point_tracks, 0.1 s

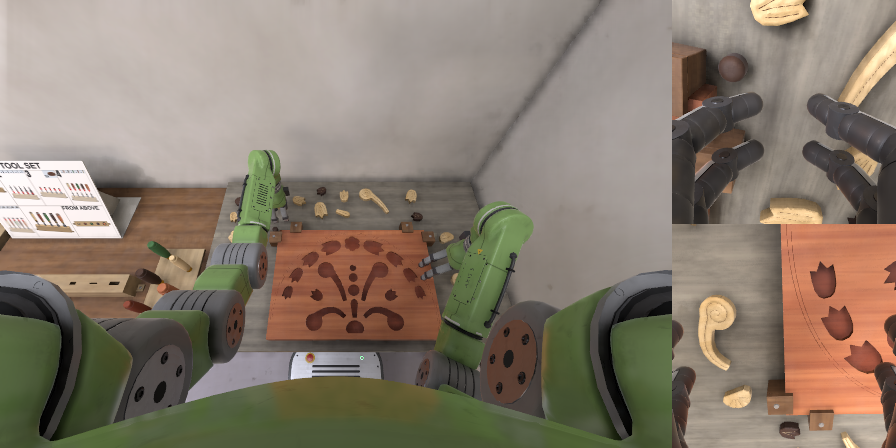R 315 129 700, 0 50 87, -100 0 0, 126, tips 18 -74 147, 18 74 147, -18 74 147, -18 -74 147. L -201 -41 926, 0 49 87, -18 -86 48, 28, tips 18 22 147, 18 -22 146, -18 -22 146, -18 22 146. Base. Head 0 60. Camera 839, 0 -49 -87
0: (469.1, 252.4, 0.596)
1: (475.5, 269.5, 0.700)
2: (422.6, 269.6, 0.700)
3: (0.018, -0.074, 0.147)
4: (0.018, 0.074, 0.147)
5: (-0.018, 0.074, 0.147)
6: (-0.018, -0.074, 0.147)
10: (273.0, 192.1, 0.821)
11: (279.5, 206.3, 0.937)
12: (280.4, 217.3, 0.914)
13: (0.018, 0.022, 0.147)
14: (0.018, -0.022, 0.146)
15: (-0.018, -0.022, 0.146)
16: (-0.018, 0.022, 0.146)
base: (0.000, 0.000, 0.000)
head: (-0.001, 1.052)

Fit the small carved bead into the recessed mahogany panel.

0: (469.1, 252.4, 0.596)
1: (475.5, 269.6, 0.700)
2: (422.6, 269.6, 0.700)
10: (272.3, 192.7, 0.820)
11: (278.0, 207.0, 0.936)
12: (280.7, 217.9, 0.913)
13: (0.018, 0.023, 0.146)
16: (-0.018, 0.022, 0.147)
